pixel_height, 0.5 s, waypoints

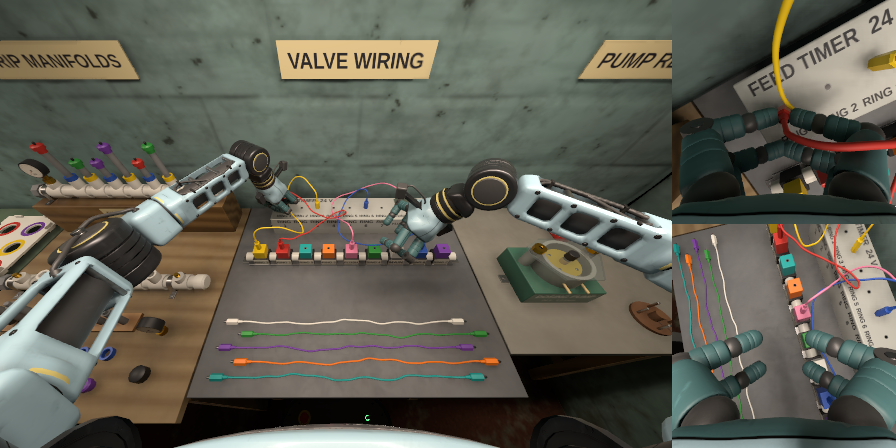R 114 399 307, -56 81 15, 25 0 97, 37, tips 19 -27 112, 19 27 111, -19 27 111, -19 -26 111. L -172 502 508, 12 96 23, 89 0 -46, 5, tips 19 11 107, 19 -11 108, -19 -4 107, -19 5 106. Base. Head 0 49. Camera 590, 0 75 66, 100 0 0

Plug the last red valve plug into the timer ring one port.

R386237191500500500499t500500500i500501500m500500500r500500500 L282209075500500500495t500484485i500523475m500521476r500479477 B500500500
